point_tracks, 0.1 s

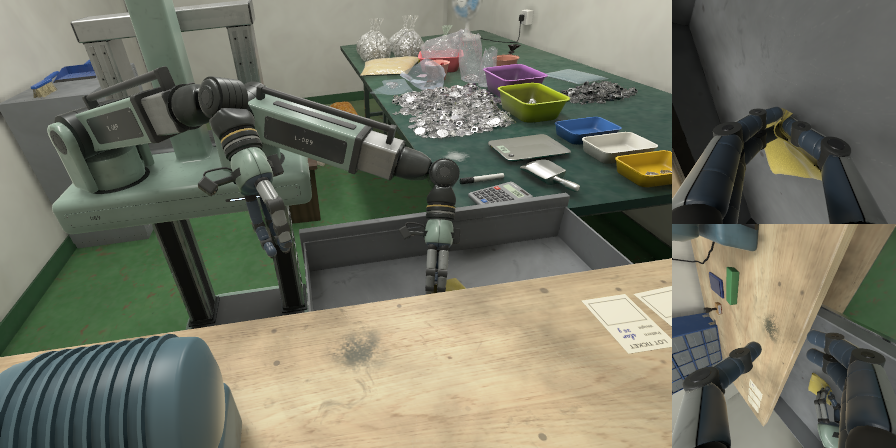R -85 27 613, 38 92 -9, -30 22 93, 50, tips 0 -34 146, 12 33 147, -12 33 147. L 206 139 835, -9 99 -9, 23 11 97, 0, tips 0 6 146, 12 -9 148, -12 -9 147. Camera 1369, -9 -83 -55
0: (250.9, 169.1, 0.624)
1: (283.3, 236.4, 0.580)
2: (275.5, 244.5, 0.645)
3: (0.000, -0.034, 0.146)
4: (0.012, 0.033, 0.147)
5: (-0.012, 0.033, 0.147)
10: (438.1, 232.3, 0.846)
11: (434.2, 289.6, 0.845)
12: (434.3, 290.0, 0.825)
13: (0.000, 0.006, 0.146)
14: (0.012, -0.009, 0.148)
15: (-0.012, -0.009, 0.147)

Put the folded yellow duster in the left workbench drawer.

0: (250.9, 169.1, 0.624)
1: (283.4, 236.5, 0.580)
2: (275.5, 244.6, 0.645)
10: (429.5, 231.2, 0.853)
11: (425.0, 288.0, 0.852)
12: (424.7, 288.4, 0.832)
13: (0.000, -0.004, 0.142)
14: (0.012, -0.001, 0.145)
15: (-0.012, -0.002, 0.144)
